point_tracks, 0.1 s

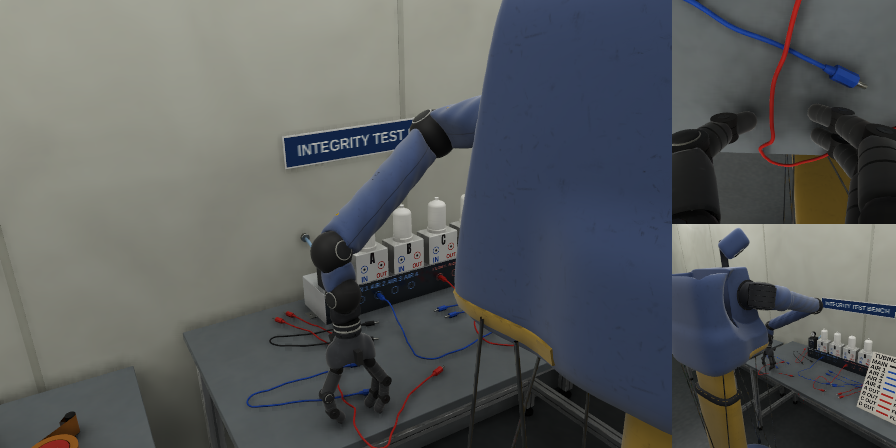R 47 407 1205, 12 97 20, 90 -19 38, 60, tips 0 -43 175, 15 36 175, -15 44 177. Base. Camera 799, -6 -94 -32
0: (350.0, 356.7, 1.181)
1: (340.0, 412.6, 1.190)
2: (372.1, 401.0, 1.221)
3: (0.000, -0.043, 0.175)
4: (0.015, 0.036, 0.175)
5: (-0.015, 0.044, 0.177)
base: (0.000, 0.000, 0.000)

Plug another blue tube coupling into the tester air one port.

0: (349.7, 357.4, 1.181)
1: (332.2, 416.3, 1.182)
2: (379.6, 398.9, 1.227)
3: (0.000, -0.062, 0.175)
4: (0.015, 0.067, 0.178)
5: (-0.015, 0.053, 0.178)
